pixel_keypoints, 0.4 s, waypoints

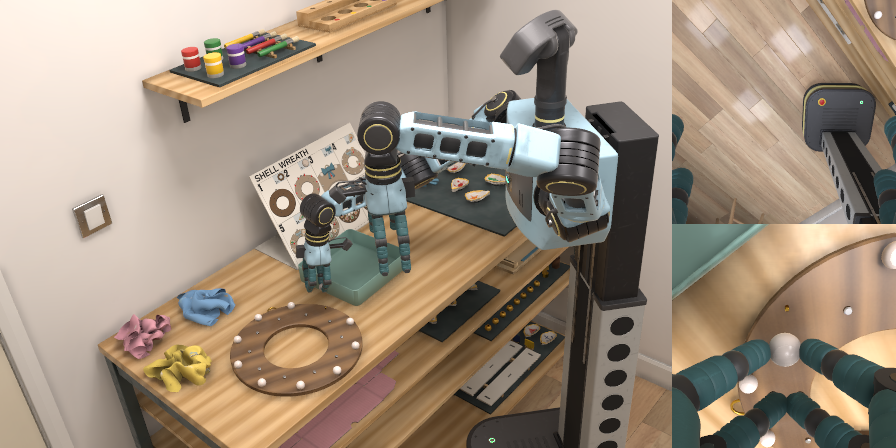R -52 157 1936, -3 86 50, 26 49 -83, 15, tips 18 -15 131, 19 16 131, -19 8 131, -19 -5 131. L 92 36 1291, 10 84 53, -9 -52 85, 112, tips 19 66 131, 19 -66 131, -19 -66 131, -19 66 131. Base. Camera 1242, -10 -84 -53

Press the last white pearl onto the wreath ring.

R481543507479598504481605510t500502499i500497499m500497499r500503499 L547439500 B500500500
